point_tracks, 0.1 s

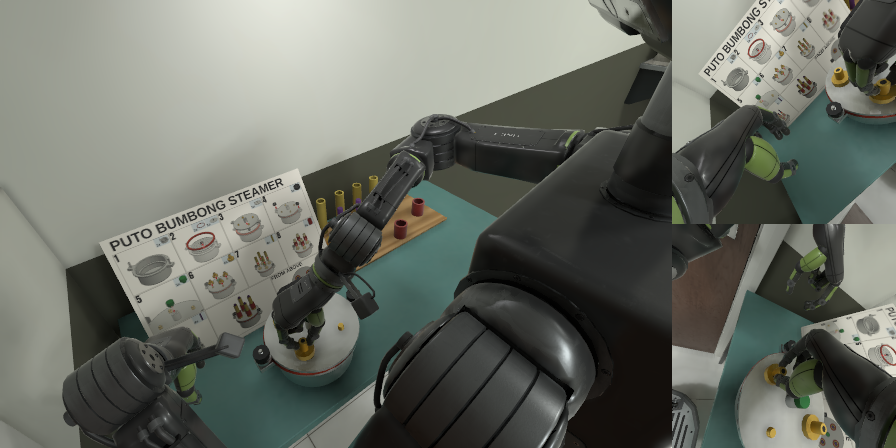R -58 206 592, 5 79 62, -96 20 -18, 1, tips 14 36 124, 16 60 125, 7 45 70, -9 40 63, -21 40 56. L -218 240 521, 5 78 62, 35 57 -75, 41, tips 15 -19 124, 23 -75 125, 6 -75 125, -10 -40 66, -22 -39 60. Base. Camera 1470, -6 -78 -62
0: (293.0, 296.1, 0.518)
1: (307.9, 339.1, 0.594)
2: (296.0, 342.4, 0.590)
3: (0.014, 0.036, 0.124)
4: (0.016, 0.060, 0.125)
5: (0.007, 0.045, 0.070)
6: (-0.009, 0.040, 0.063)
7: (-0.021, 0.040, 0.056)
10: (165.2, 333.3, 0.446)
11: (194.5, 397.3, 0.498)
12: (193.0, 361.5, 0.543)
13: (0.015, -0.019, 0.124)
14: (0.023, -0.075, 0.125)
15: (0.006, -0.075, 0.125)
16: (-0.010, -0.040, 0.066)
17: (-0.022, -0.039, 0.060)
base: (0.000, 0.000, 0.000)

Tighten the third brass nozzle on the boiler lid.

0: (293.3, 296.0, 0.518)
1: (310.2, 338.6, 0.595)
2: (294.3, 342.9, 0.590)
3: (0.017, 0.030, 0.124)
4: (0.015, 0.066, 0.125)
5: (0.006, 0.045, 0.069)
10: (165.5, 333.2, 0.447)
11: (194.7, 397.3, 0.498)
12: (193.1, 361.4, 0.543)
14: (0.023, -0.074, 0.125)
17: (-0.021, -0.039, 0.060)
